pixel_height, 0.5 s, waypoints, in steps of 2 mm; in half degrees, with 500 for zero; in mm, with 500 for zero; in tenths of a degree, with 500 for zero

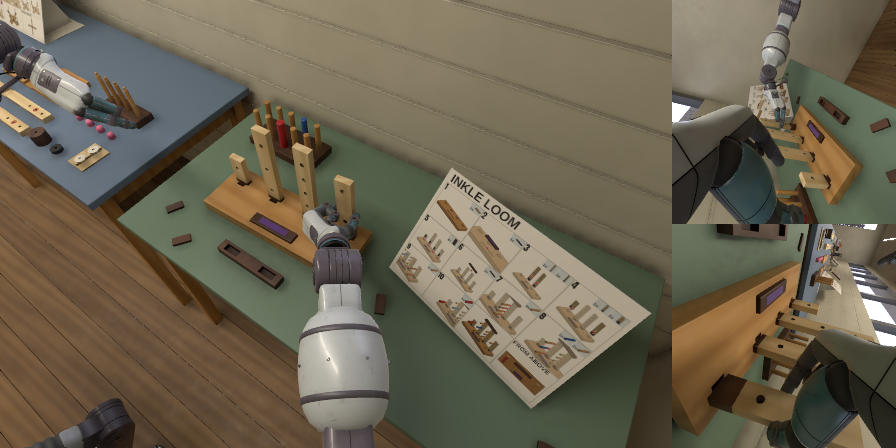R -3 726 558, 51 40 76, -84 7 53, 23, tips 22 28 153, 23 86 155, 9 56 78. L -520 557 719, 44 81 38, -75 10 66, 37, tips 21 -19 153, 21 -97 155, 9 -54 93. Base. Camera 1637, -2 81 59, 100 3 0

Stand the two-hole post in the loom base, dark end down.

R344217451504500506485t502525494i504475493m500500500 L118117540500500500500t500500500i500500500m500500500
